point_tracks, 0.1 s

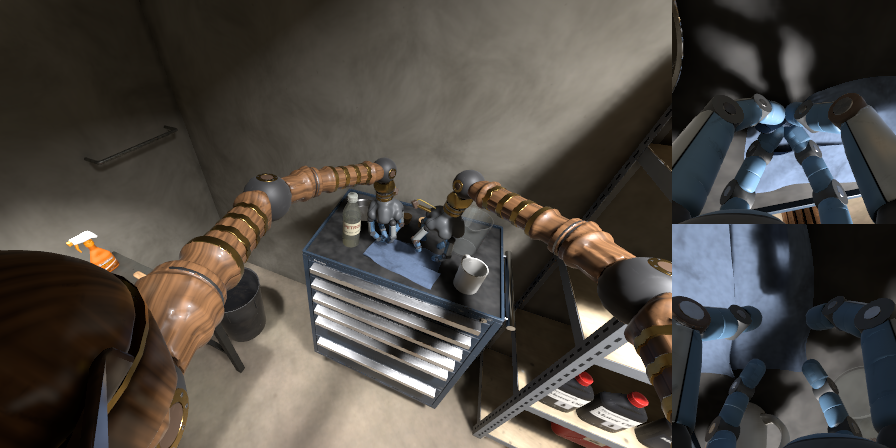R 332 80 951, -13 67 73, 96 -9 26, 65, tips 0 -42 179, 42 0 179, 0 42 179, -42 0 179. L 193 52 1029, 14 80 59, 95 -27 14, 8, tips 0 15 177, 13 1 176, -1 -13 176, -13 -1 176. Camera 1697, 0 -76 -66
0: (443.0, 222.9, 0.864)
1: (418.1, 247.1, 0.940)
2: (439.0, 244.3, 0.962)
3: (0.000, -0.042, 0.179)
4: (0.042, 0.000, 0.179)
5: (0.000, 0.042, 0.179)
6: (-0.042, 0.000, 0.179)
10: (384.4, 211.0, 0.958)
11: (388.7, 235.7, 1.031)
12: (381.9, 237.7, 1.027)
13: (0.000, 0.015, 0.177)
14: (0.013, 0.001, 0.176)
15: (-0.001, -0.013, 0.176)
16: (-0.013, -0.001, 0.176)

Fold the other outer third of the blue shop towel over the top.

0: (442.2, 225.3, 0.881)
1: (418.2, 249.7, 0.954)
2: (438.6, 247.1, 0.976)
5: (0.000, 0.042, 0.178)
6: (-0.043, 0.000, 0.179)
10: (384.3, 211.0, 0.959)
11: (387.7, 236.0, 1.031)
12: (382.9, 237.4, 1.028)
13: (0.000, 0.013, 0.176)
14: (0.011, 0.000, 0.175)
15: (0.000, -0.010, 0.175)
16: (-0.010, 0.000, 0.174)
